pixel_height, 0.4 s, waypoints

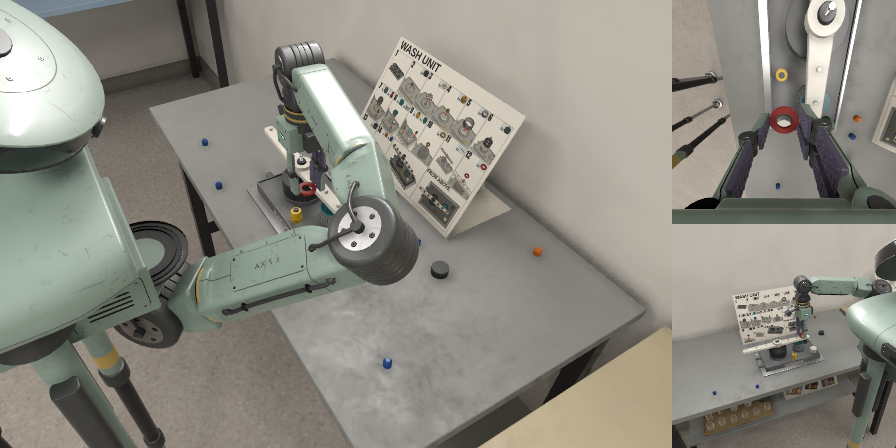R -62 654 804, 0 100 -1, 87 1 49, 36. Base. Camera 824, 0 69 72, 100 0 0

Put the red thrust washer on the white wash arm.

R300143192501500499493 B500500500
